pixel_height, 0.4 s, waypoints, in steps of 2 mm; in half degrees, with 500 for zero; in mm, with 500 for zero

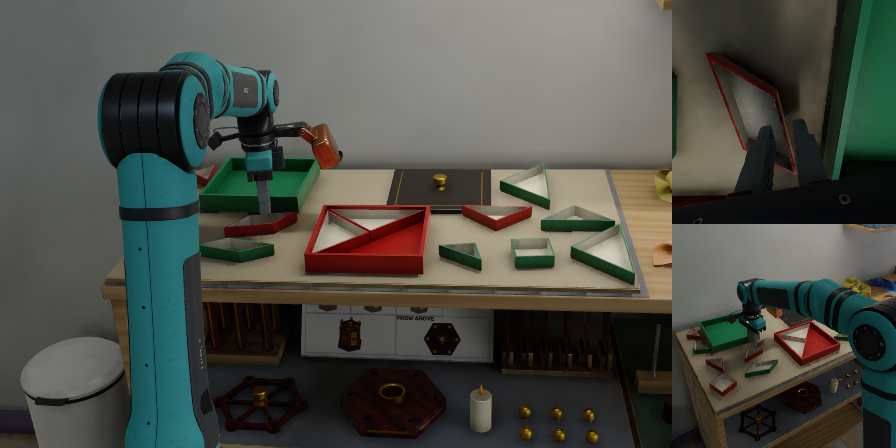R -182 702 1557, 0 100 0, -6 0 100, 18. Camera 1556, -3 43 90, 100 6 0

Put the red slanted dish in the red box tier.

R265212418
